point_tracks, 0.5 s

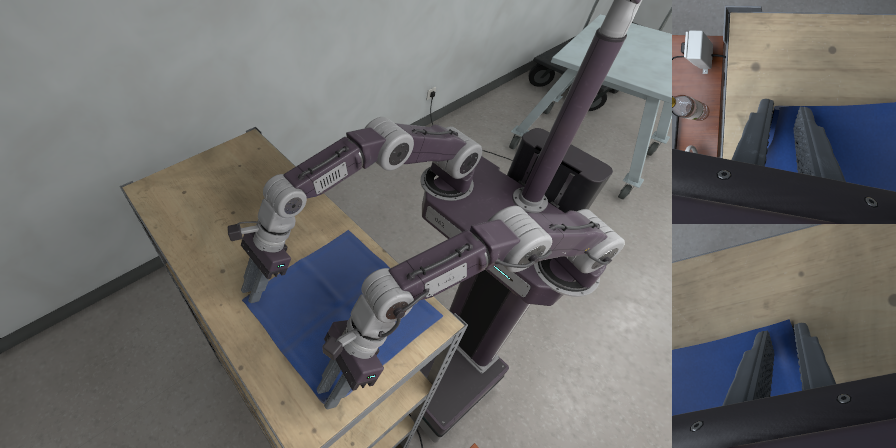R -190 153 937, -35 79 50, -61 -60 52, 22. L -14 323 790, -37 80 48, -45 -60 66, 22. Camera 2082, -1 -65 -76
0: (264.4, 250.5, 0.876)
1: (255.0, 297.5, 0.926)
2: (245.5, 284.6, 0.948)
10: (351.9, 352.0, 0.733)
11: (322.6, 383.8, 0.804)
12: (332.4, 403.3, 0.776)

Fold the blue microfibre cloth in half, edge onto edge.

0: (281.5, 227.0, 0.862)
1: (276.5, 275.9, 0.918)
2: (260.6, 262.3, 0.936)
10: (373.4, 326.0, 0.718)
11: (344.9, 356.3, 0.800)
12: (353.7, 380.2, 0.762)
